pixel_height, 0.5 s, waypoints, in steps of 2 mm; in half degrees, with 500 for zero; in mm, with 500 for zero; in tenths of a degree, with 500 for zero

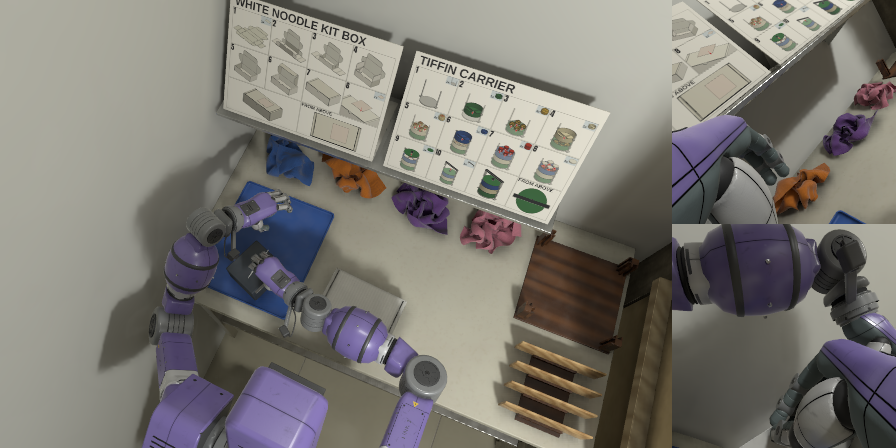R -213 1338 441, -48 74 47, -53 -67 52, 0, tips 15 44 124, 20 54 125, 5 52 124, -12 49 122. L -160 1281 559, 27 94 21, -75 34 -56, 60, tips 15 -10 124, 21 -85 126, 4 -85 125, -13 -85 122. Base. Camera 2332, 0 92 39, 100 1 0

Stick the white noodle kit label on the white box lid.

R272273497510500504500t502512495i500492497m500497498r500501500 L275217525500500500501t500500500i501501500m500500500r500500500
